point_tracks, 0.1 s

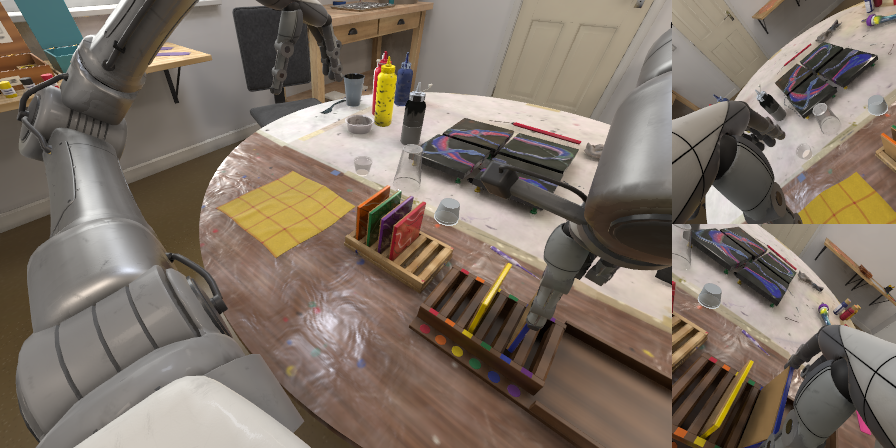R 245 73 352, 0 76 65, 71 -46 53, 58, tips 10 1 134, 17 102 137, 7 48 68, -11 47 60. L -46 -245 517, 0 76 65, -74 43 -51, 104, tips 9 10 133, 25 -112 135, 7 -113 135, -11 -113 131. Base. Head 48 40. Camera 414, 0 -76 -65
0: (607.9, 202.8, 0.274)
1: (535.1, 306.6, 0.332)
2: (558.2, 267.9, 0.373)
3: (0.010, 0.001, 0.134)
4: (0.017, 0.102, 0.137)
5: (0.007, 0.048, 0.068)
6: (-0.011, 0.047, 0.060)
10: (302.9, -10.7, 0.439)
11: (277.1, 86.0, 0.486)
12: (335.0, 71.8, 0.549)
13: (0.009, 0.010, 0.133)
14: (0.025, -0.112, 0.135)
15: (0.007, -0.113, 0.135)
16: (-0.011, -0.113, 0.131)
base: (0.000, 0.000, 0.000)
head: (0.839, 0.706)

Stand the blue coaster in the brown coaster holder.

0: (609.0, 205.5, 0.274)
1: (538.5, 304.6, 0.336)
2: (557.0, 273.4, 0.369)
3: (0.009, 0.017, 0.135)
4: (0.017, 0.089, 0.139)
6: (-0.011, 0.046, 0.061)
10: (303.0, -10.7, 0.439)
11: (277.1, 86.0, 0.486)
12: (335.0, 71.7, 0.549)
